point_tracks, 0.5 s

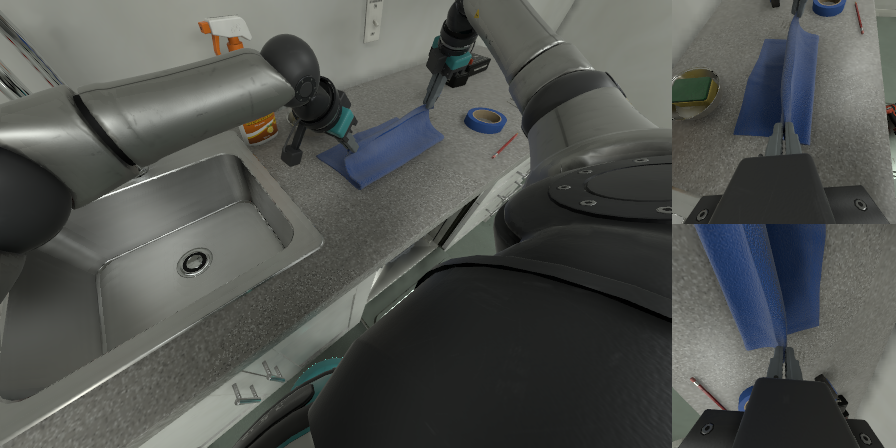R 244 -321 587, 4 31 95, -40 -87 29, 3. L 31 -164 469, 37 4 93, 80 49 -34, 4. Camera 377, 0 -60 -80
0: (448.5, 53.5, 0.473)
1: (430.4, 103.6, 0.583)
2: (425.8, 97.4, 0.590)
10: (326.7, 117.2, 0.358)
11: (354.5, 146.6, 0.465)
12: (345.3, 142.4, 0.473)

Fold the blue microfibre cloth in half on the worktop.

0: (423.0, 75.4, 0.536)
1: (410.6, 113.8, 0.651)
2: (407.4, 108.5, 0.655)
10: (310.0, 135.9, 0.424)
11: (337.1, 156.8, 0.532)
12: (330.5, 153.5, 0.539)
